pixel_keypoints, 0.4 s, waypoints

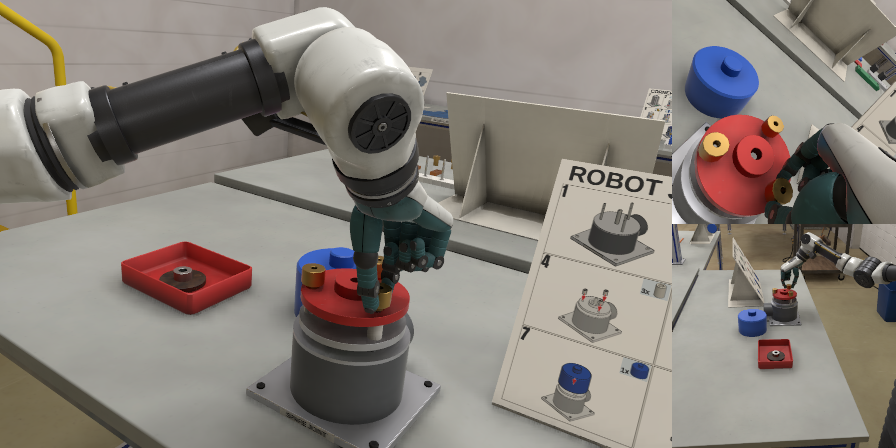R 43 67 529, -7 94 33, 52 -25 82, 8, tips 15 30 124, 16 64 125, 7 44 71, -10 41 62, -21 39 57. Base. Camera 387, 8 -94 -33

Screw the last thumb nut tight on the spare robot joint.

R556422502536603508549594491t501513496i502488496m500500495r500501495l500501496
